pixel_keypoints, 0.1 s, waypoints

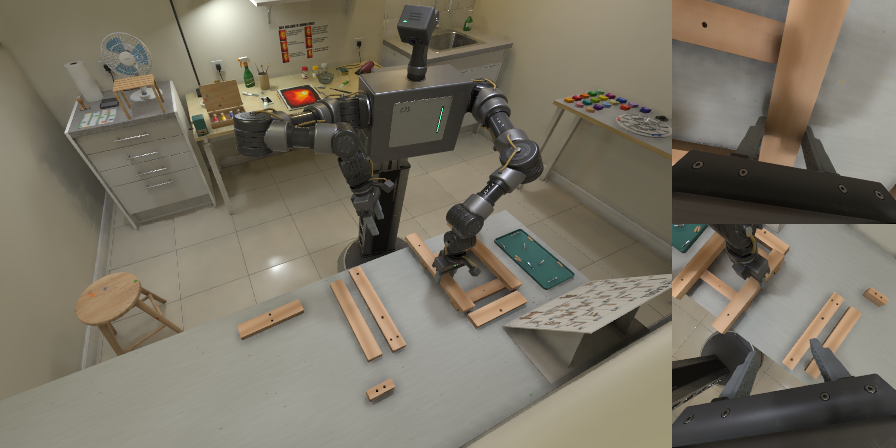R 129 -2 947, 38 78 50, -31 62 -73, 70. L 393 194 1100, 3 69 72, -92 30 -26, 47. Base. Camera 975, -2 -69 -73

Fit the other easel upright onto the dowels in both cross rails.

R527452498543487498537513498 L614553513599586514612578512 B500500499
